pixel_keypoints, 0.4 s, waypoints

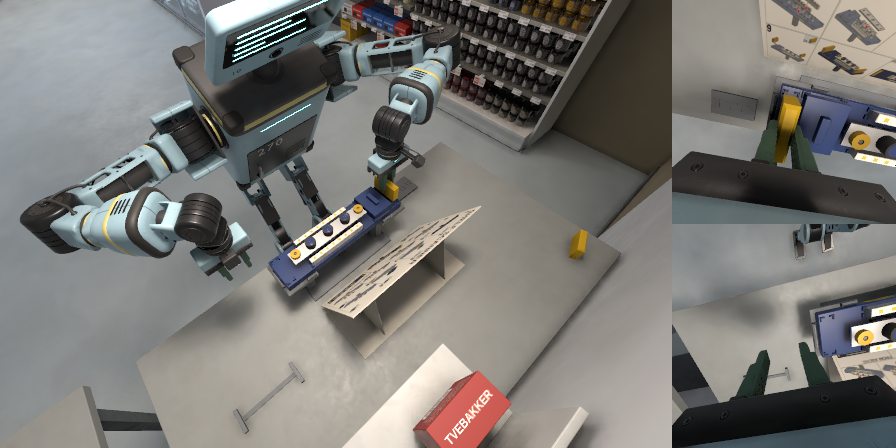R -233 106 726, 7 56 83, 77 -56 31, 41. L 147 -119 894, 8 56 82, -77 56 -31, 19. Base. Camera 887, -7 -56 -83

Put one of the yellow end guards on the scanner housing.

R382527500 L552396505547444508552439501 B500500500
